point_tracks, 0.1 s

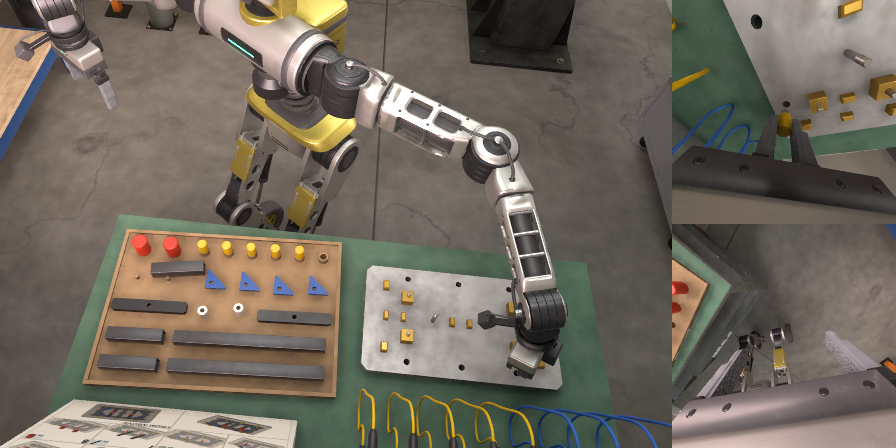R -506 -285 1082, -6 52 85, -75 -59 31, 110. L 361 269 984, 16 63 76, 58 -68 45, 19. Base. Camera 1032, 6 -52 -85
0: (71.0, 39.5, 0.980)
1: (112.0, 102.7, 1.062)
2: (74.4, 71.1, 1.102)
10: (533.9, 335.3, 0.893)
11: (529.6, 356.8, 0.993)
12: (521.2, 373.2, 0.975)
base: (0.000, 0.000, 0.000)

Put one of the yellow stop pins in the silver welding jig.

0: (71.0, 39.5, 0.980)
1: (112.0, 102.7, 1.062)
2: (74.3, 71.0, 1.102)
10: (531.4, 337.0, 0.900)
11: (525.4, 362.2, 0.995)
12: (521.1, 370.6, 0.986)
